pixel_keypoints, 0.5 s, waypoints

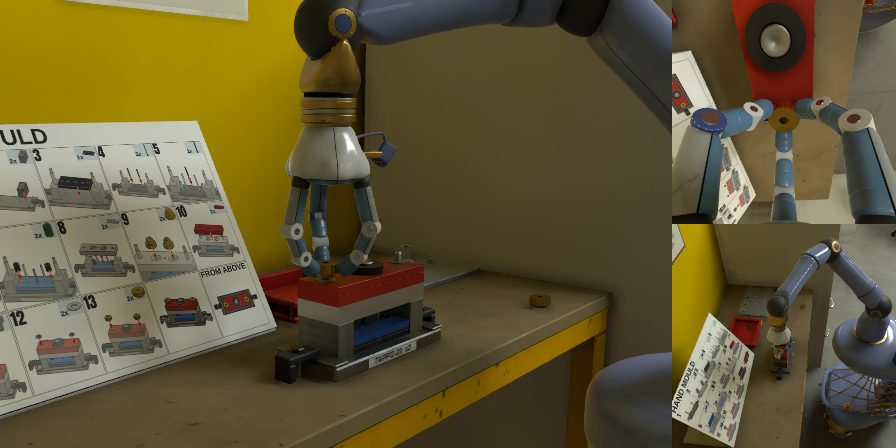R -11 41 831, -1 99 17, 23 17 -96, 24, tips 0 -20 146, 17 10 146, -17 10 146. Base. Camera 295, 1 -99 -16

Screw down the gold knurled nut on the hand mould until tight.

R492392499499552485479557514t500510496i487493494m511493494 B500500500
